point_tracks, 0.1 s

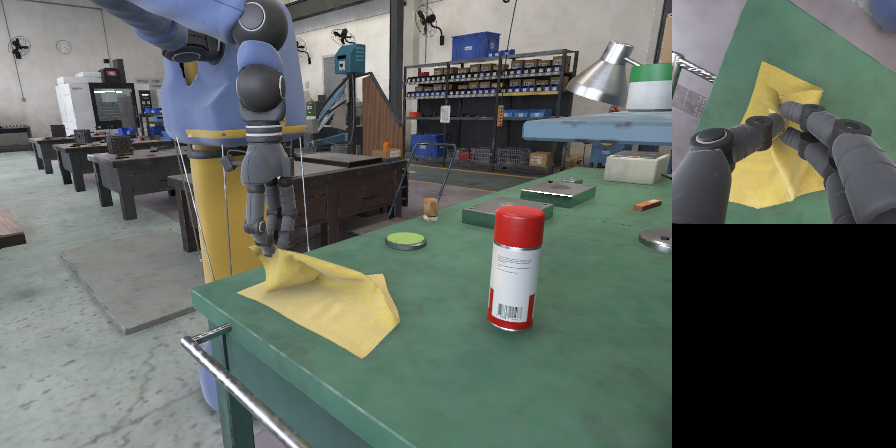R -115 34 738, 2 96 28, 37 -27 89, 0, tips 0 -10 177, 15 6 179, -15 7 178. Camera 1175, -3 -96 -28
0: (266.2, 175.2, 0.705)
1: (267.9, 243.5, 0.729)
2: (273.6, 240.1, 0.747)
3: (0.000, -0.010, 0.177)
4: (0.015, 0.006, 0.179)
5: (-0.015, 0.007, 0.178)

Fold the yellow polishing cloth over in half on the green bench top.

0: (259.0, 190.1, 0.704)
1: (261.1, 258.1, 0.728)
2: (267.0, 254.3, 0.746)
3: (0.000, 0.005, 0.170)
4: (0.015, -0.007, 0.173)
5: (-0.015, -0.006, 0.173)
